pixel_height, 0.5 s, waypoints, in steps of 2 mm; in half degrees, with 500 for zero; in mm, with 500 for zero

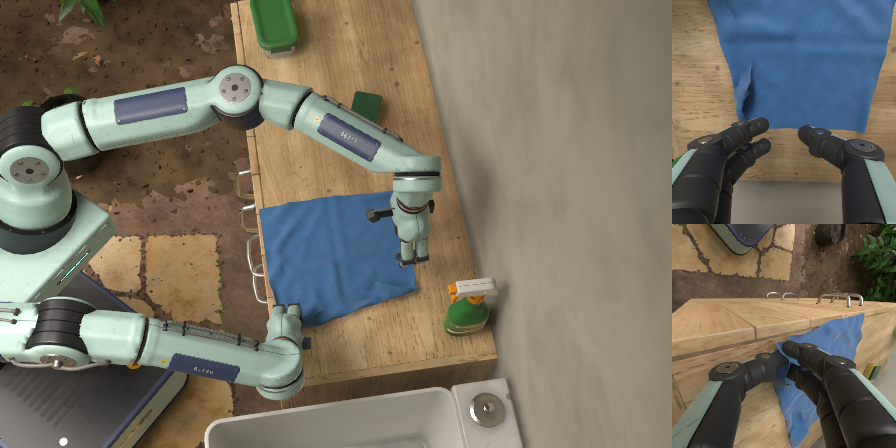R -76 1659 591, 3 81 58, -8 -58 81, 0, tips 0 -8 177, 15 6 179, -15 6 178. L 157 1601 750, 0 100 -1, -24 0 97, 36, tips 0 30 177, 15 -29 178, -15 -29 178. Camera 2509, 1 90 44, 100 -1 0

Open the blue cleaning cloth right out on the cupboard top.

R289324425500500501500t500531481i500475487m500476486 L397251434t500500500i500500500m500500500
